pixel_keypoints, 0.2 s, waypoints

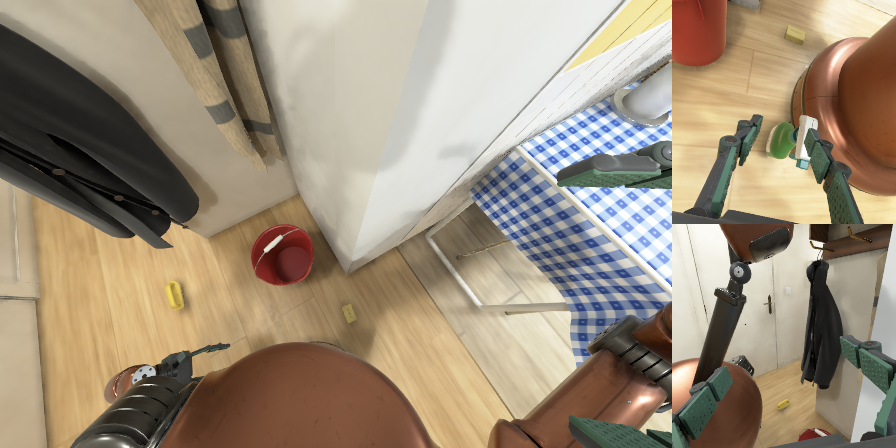R 141 42 129, -99 -7 10, 8 -99 13, 138. L -399 480 800, 56 22 80, 36 81 -47, 62. Head 15 69. Camera 1238, 0 -36 -93

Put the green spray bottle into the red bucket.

R916644495752838496736412495 L350749465390744479386704468
